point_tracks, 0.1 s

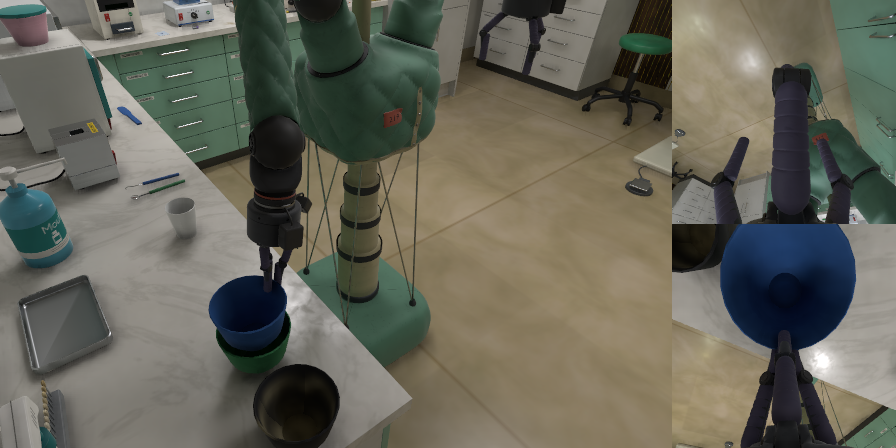R -109 98 766, -10 88 46, -99 -4 -14, 7. L 341 -310 878, 0 79 62, -81 36 -46, 102. Camera 682, 0 -79 -61
0: (272.9, 217.8, 0.711)
1: (278.2, 281.1, 0.768)
2: (262.1, 280.8, 0.764)
10: (527.8, -5.4, 0.804)
11: (491.0, 69.2, 0.850)
12: (531.1, 56.7, 0.906)

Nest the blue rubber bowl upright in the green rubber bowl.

0: (274.8, 227.0, 0.723)
1: (277.5, 288.9, 0.779)
2: (265.7, 288.6, 0.776)
10: (527.8, -5.6, 0.804)
11: (491.0, 69.0, 0.850)
12: (531.1, 56.6, 0.906)
